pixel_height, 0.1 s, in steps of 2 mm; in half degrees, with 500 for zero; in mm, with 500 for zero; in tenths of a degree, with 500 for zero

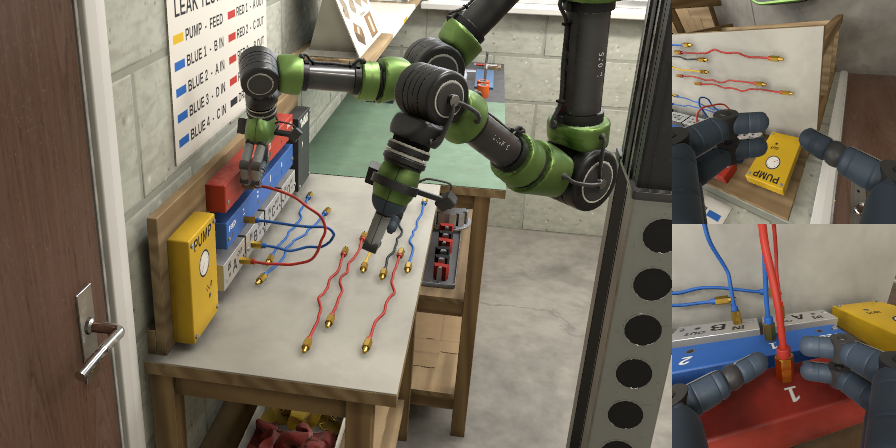R -151 553 1455, -10 96 -25, -13 -26 -96, 25, tips 0 -22 130, 12 20 131, -12 20 130. L 73 471 1038, -15 90 42, -36 35 -87, 24, tips 0 21 129, 12 -20 130, -12 -20 130. Base. Camera 1614, 1 40 92, 100 -2 0

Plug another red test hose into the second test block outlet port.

R256181535500500500499t500500499i500500500m500501500 L378236571500500500501t500500499i500500499m500500500 B500500500
